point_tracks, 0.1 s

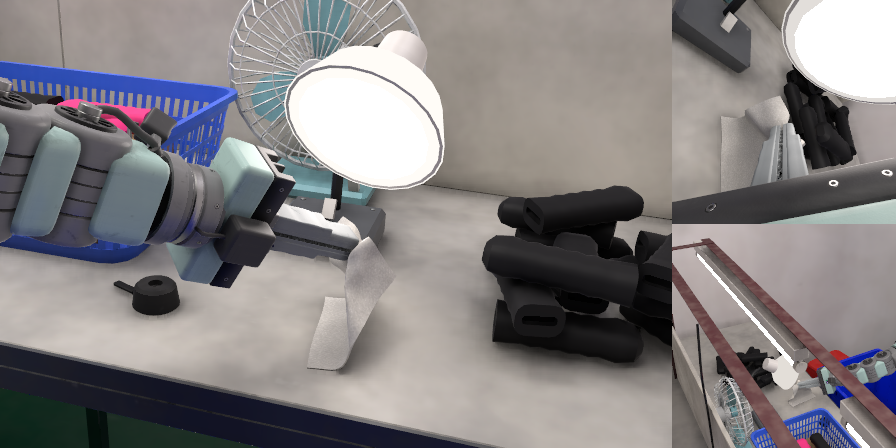R 2 16 643, 74 19 65, 52 -77 -36, 2. Camera 355, 6 -92 -39
0: (227.0, 213.7, 0.565)
1: (331.3, 249.5, 0.647)
2: (343.7, 231.2, 0.639)

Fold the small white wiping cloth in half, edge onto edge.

0: (250.3, 230.2, 0.565)
1: (343.9, 271.3, 0.650)
2: (359.8, 252.6, 0.642)
